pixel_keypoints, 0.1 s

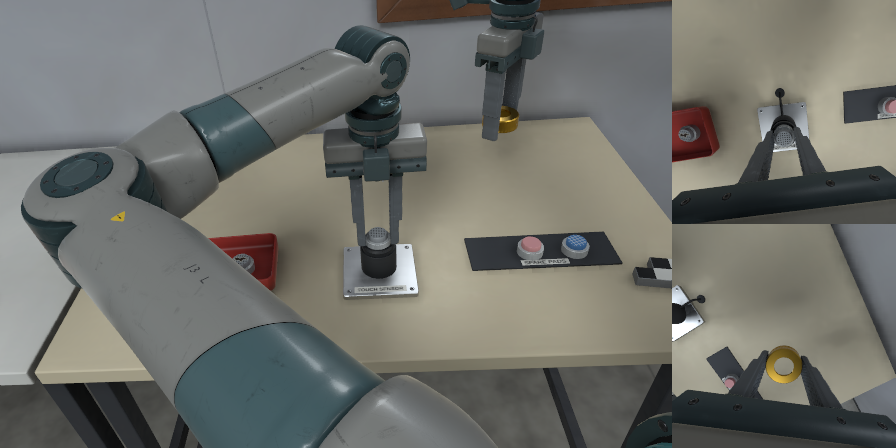R 274 -168 878, 8 78 62, 63 -52 57, 57. L 61 15 766, 8 78 62, 100 -7 -4, 36. Camera 563, -8 -78 -62

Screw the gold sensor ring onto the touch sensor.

R670245500653362503671338497 L538410501556513501525515500
